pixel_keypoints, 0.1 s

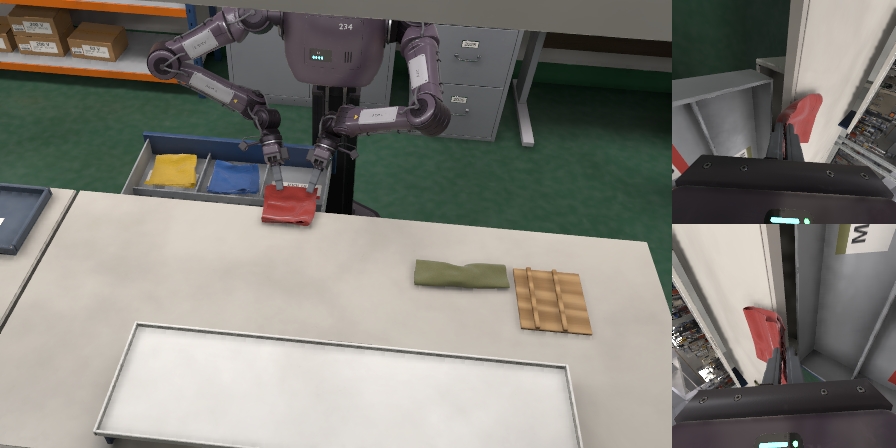R -169 -113 1900, 19 98 -3, 4 2 100, 7. L -76 -106 1898, -35 94 0, -4 -2 -100, 3. Base. Camera 2130, 3 -69 -72

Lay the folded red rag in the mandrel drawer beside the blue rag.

R436378498443436502445436506 L488384498474440506474440502 B500500500
